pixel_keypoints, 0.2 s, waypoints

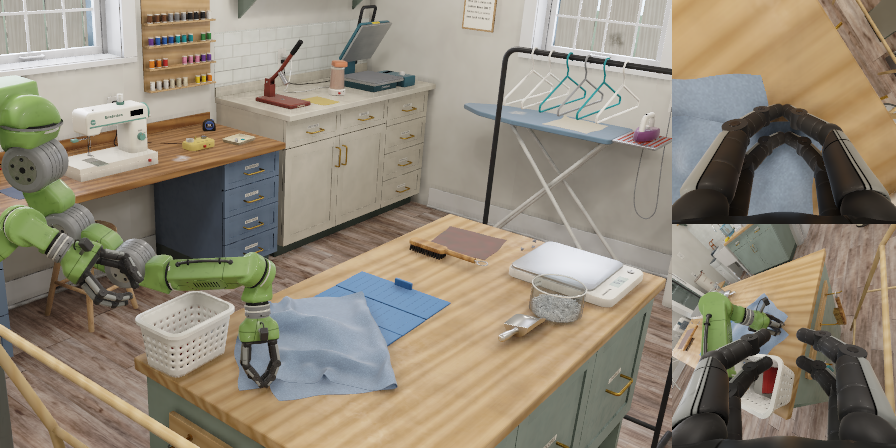R -437 138 1652, 82 54 20, -33 73 -59, 28, tips 19 -22 146, 18 22 147, -18 22 147, -18 -22 147. L -174 362 1817, 5 100 7, -97 6 -23, 0, tips 19 3 148, 18 -7 149, -18 -4 147, -18 6 147. Camera 1924, 5 -93 -36

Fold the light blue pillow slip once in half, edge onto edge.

R244551500301580501288611499t500500500i500500500m500500500r500500500 L423654500423730500431729500t500464473i500548459m500543463r500455462
